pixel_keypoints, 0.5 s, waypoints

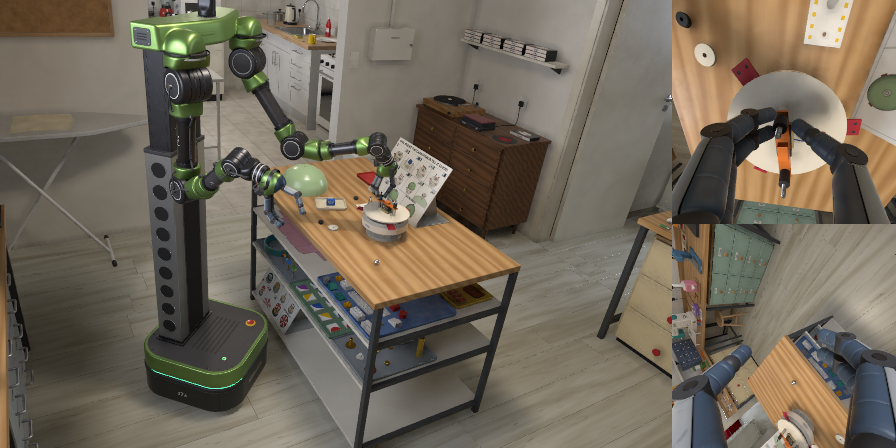R -141 -24 1662, 49 86 12, -80 39 46, 72, tips 0 -45 145, 12 44 147, -12 44 147. L 193 -122 2263, -15 89 43, 87 -9 48, 16, tips 0 17 145, 12 -17 147, -12 -16 147. Base. Camera 1093, 9 -88 -47

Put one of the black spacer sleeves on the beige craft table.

R434436500466477499442496501t500500500i500500500m500500500 L550415500547455499542456501t500497500i500503500m500505500 B500500500
